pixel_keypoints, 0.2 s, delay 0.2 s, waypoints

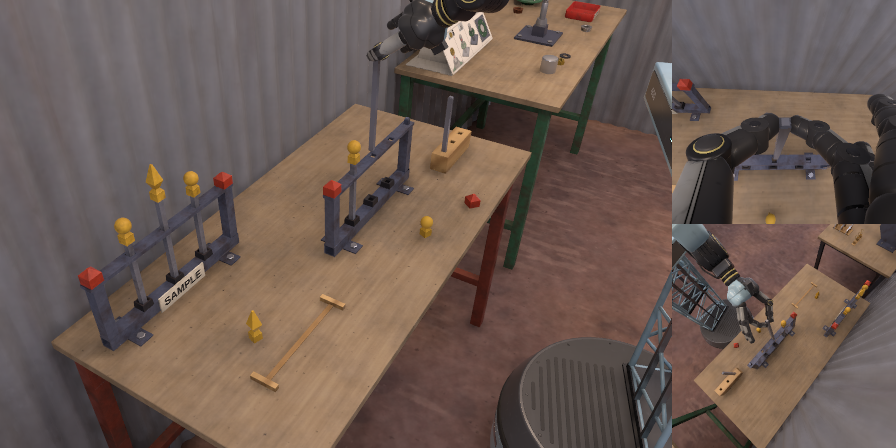R 95 -379 1333, -64 20 74, 56 -55 62, 6, tips 0 -15 175, 30 96 176, 0 13 178, -30 95 176. Base. Camera 964, 0 -79 -61

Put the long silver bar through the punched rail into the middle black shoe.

R583208501540245502545240499t500518492i500501499m500472486r500500500 B499500500
